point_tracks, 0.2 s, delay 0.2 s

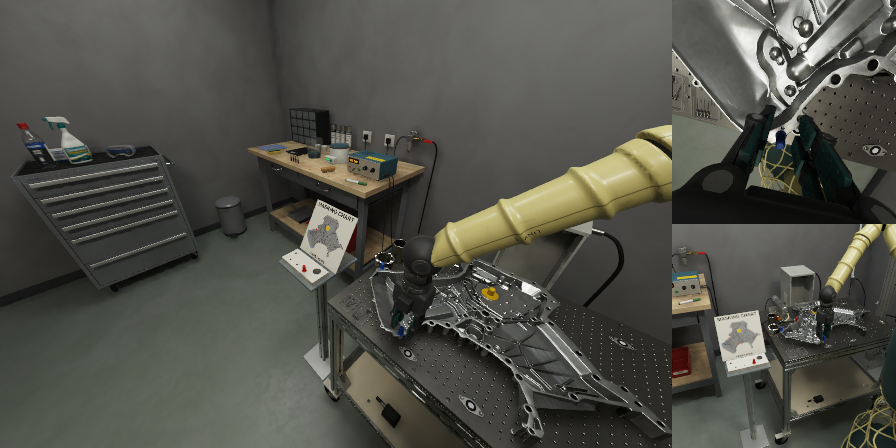R 185 265 596, 0 85 52, 69 38 -62, 33. Base. Camera 616, 0 -85 -52
0: (412.7, 291.2, 0.533)
1: (395.9, 316.3, 0.612)
2: (413.4, 329.1, 0.580)
base: (0.000, 0.000, 0.000)

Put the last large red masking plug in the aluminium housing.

0: (401.2, 269.4, 0.532)
1: (385.9, 297.4, 0.611)
2: (402.9, 309.2, 0.579)
